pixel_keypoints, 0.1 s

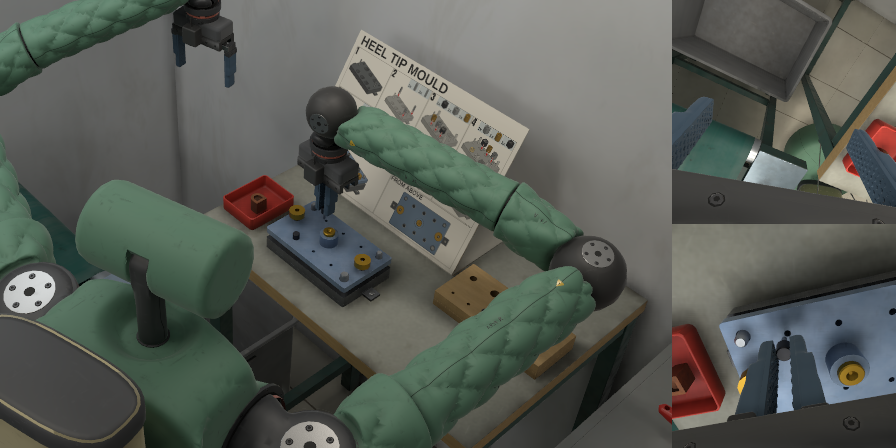R -20 -34 1847, -6 75 66, 69 51 -52, 12. L -258 -303 1980, -5 74 67, 84 39 -37, 110. Camera 1283, 6 -75 -66

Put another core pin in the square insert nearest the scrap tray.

R494395500487468498494475501 L367189500
